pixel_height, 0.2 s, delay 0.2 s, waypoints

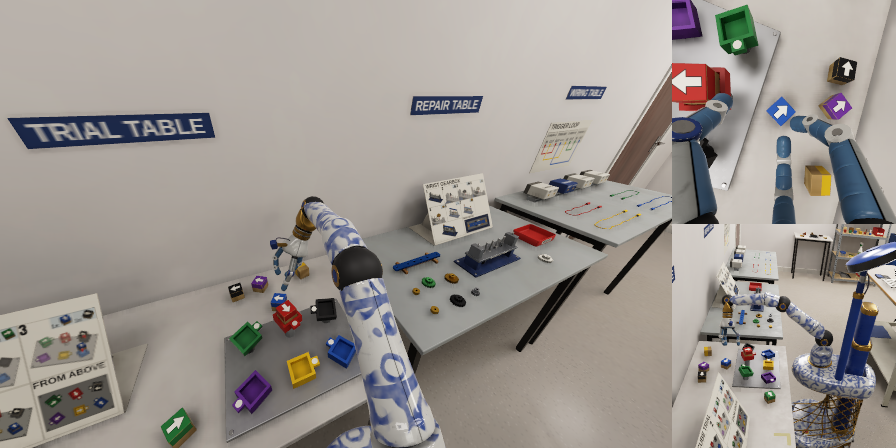R -179 528 575, -43 87 -23, -26 12 96, 54, tips 0 -71 146, 14 9 147, -15 9 147. Base. Camera 678, 0 50 87, 100 0 0

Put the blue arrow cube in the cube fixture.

R283278113511531487501t500499500i500499500m500500500 B500500500
